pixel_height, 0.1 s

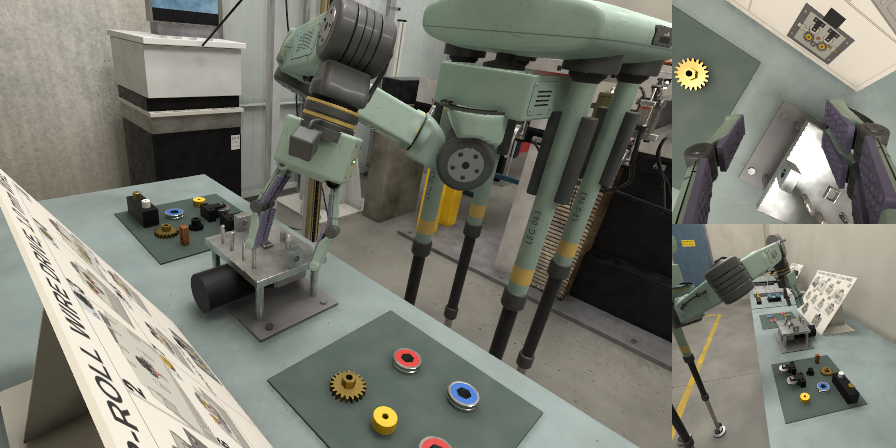R -36 241 440, -23 95 -20, -95 -17 28, 65. Base. Camera 390, 4 43 90, 100 -9 0

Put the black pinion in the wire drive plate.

R266226149493505508468 B500500500
